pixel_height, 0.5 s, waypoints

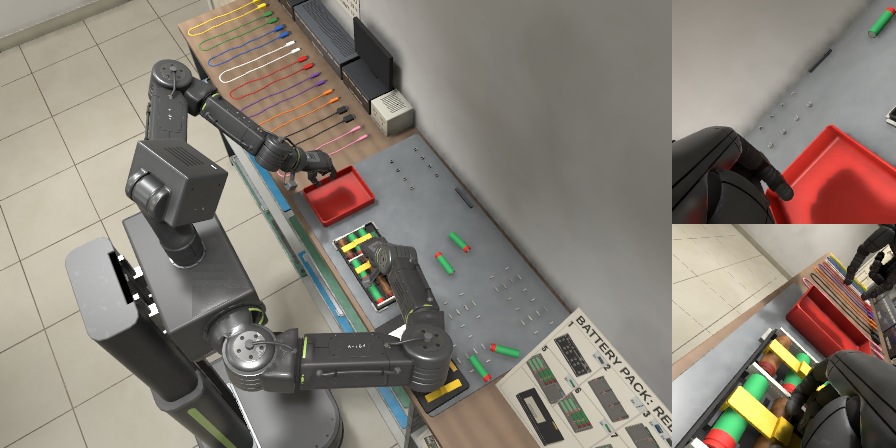R -7 1343 701, -2 100 4, -49 -4 87, 15, tips 14 20 90, 14 59 91, 6 36 63, -8 34 56, -18 33 50. L -121 1269 913, 9 99 4, -92 10 -38, 12, tips 13 -22 105, 13 -57 106, 6 -37 62, -8 -34 55, -18 -33 50. Base. Camera 1370, -6 85 52, 100 7 0

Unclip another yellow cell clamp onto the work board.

R370263025500500501492t501504501i501492501m500500500r500500500l500501499 L324180101499500500501t500500500i501500500m500500500r500500500l500500501 B500500500
